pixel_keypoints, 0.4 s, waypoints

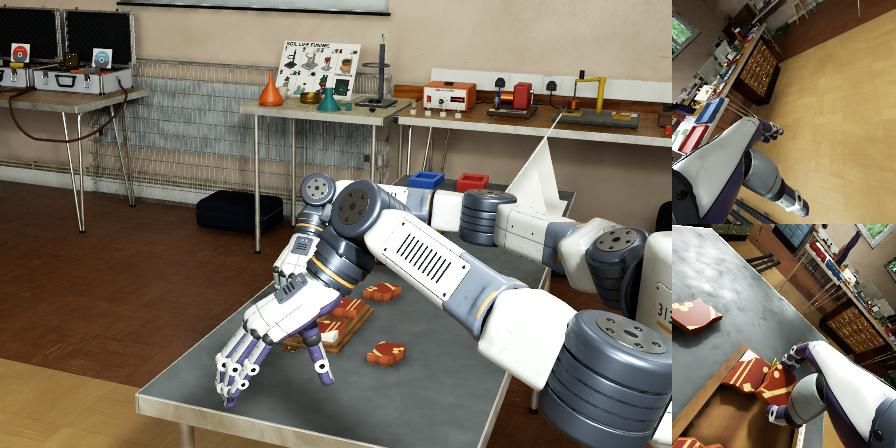R -62 161 1577, -6 94 33, -33 29 -90, 56, tips 15 11 124, 23 82 125, 6 81 125, -10 43 56, -22 42 51. L -68 183 972, -2 95 30, 96 -7 26, 96, tips 15 12 123, 21 -106 124, 4 -106 125, -13 -107 122, -28 -104 102. Base. Camera 688, 2 -95 -30

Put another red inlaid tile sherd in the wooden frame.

R468538501471618496459635505t501523497i499488499m499489498r500500500l500500500 L440590500 B500500500
